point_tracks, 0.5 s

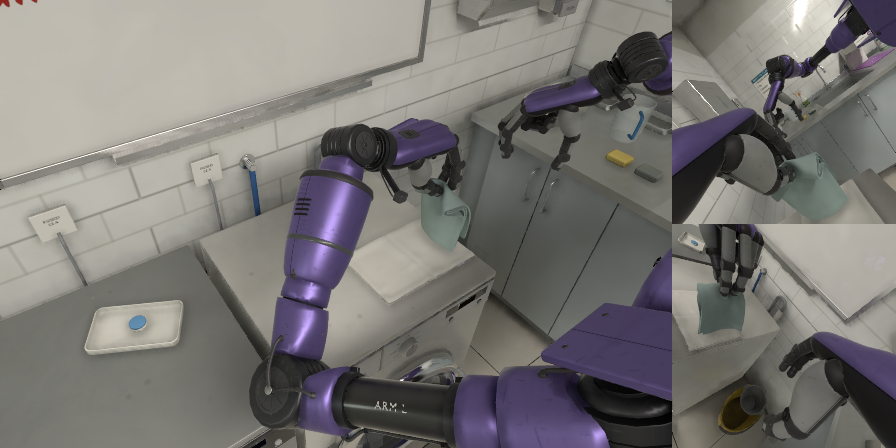R 545 -191 1283, -1 74 67, -86 -34 37, 105, tips 26 16 218, 42 148 220, 11 147 220, -17 70 116, -37 68 104. L 260 -97 1136, 37 48 80, -73 68 -7, 5, tips 27 -68 216, 42 -99 220, 11 -99 219, -17 -75 98, -39 -73 89. Camera 898, 1 -74 -67
0: (544.9, 115.3, 1.202)
1: (554.8, 160.8, 1.260)
2: (508.9, 147.8, 1.306)
3: (0.026, 0.016, 0.218)
4: (0.042, 0.148, 0.220)
5: (0.011, 0.147, 0.220)
6: (-0.017, 0.070, 0.116)
7: (-0.037, 0.068, 0.104)
10: (430.7, 154.3, 1.040)
11: (437.0, 186.9, 1.135)
12: (444.3, 180.0, 1.137)
13: (0.027, -0.068, 0.216)
14: (0.042, -0.099, 0.220)
15: (0.011, -0.099, 0.219)
16: (-0.017, -0.075, 0.098)
17: (-0.039, -0.073, 0.089)

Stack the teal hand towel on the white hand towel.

0: (544.9, 115.4, 1.202)
1: (554.8, 160.8, 1.259)
2: (508.8, 147.8, 1.306)
6: (-0.017, 0.071, 0.116)
7: (-0.037, 0.069, 0.104)
10: (422.0, 165.1, 1.038)
11: (430.0, 196.0, 1.133)
12: (435.7, 190.4, 1.135)
13: (0.028, -0.082, 0.212)
14: (0.040, -0.090, 0.217)
15: (0.010, -0.091, 0.215)
16: (-0.018, -0.075, 0.097)
17: (-0.038, -0.073, 0.089)
